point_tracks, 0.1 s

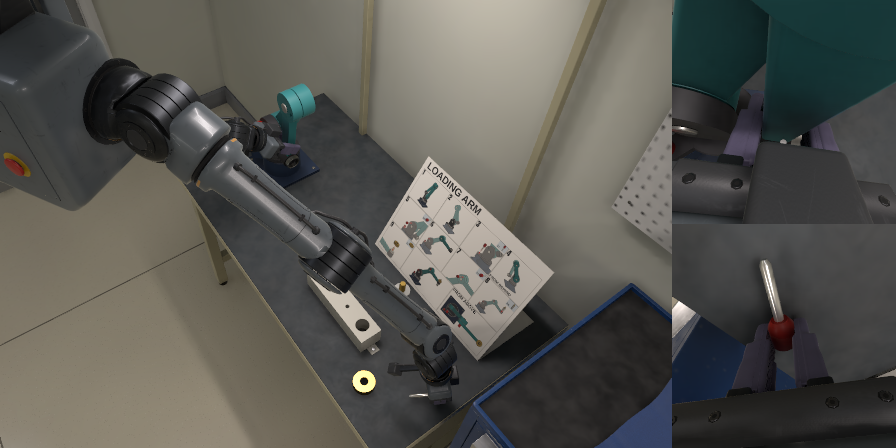R 234 388 1273, 18 60 78, -6 -78 62, 21. L -128 -224 1543, 60 -3 80, 56 73 -40, 38. Base. Camera 1264, 0 -62 -79
0: (435.3, 372.0, 1.179)
1: (438.7, 401.2, 1.261)
2: (435.6, 383.9, 1.286)
10: (258.3, 138.6, 1.447)
11: (294.6, 149.5, 1.532)
12: (283.5, 135.6, 1.555)
base: (0.000, 0.000, 0.000)

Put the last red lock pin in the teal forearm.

0: (435.8, 367.1, 1.167)
1: (438.2, 391.7, 1.255)
2: (436.4, 383.2, 1.267)
10: (261.9, 143.1, 1.441)
11: (296.8, 151.3, 1.526)
12: (292.9, 147.1, 1.537)
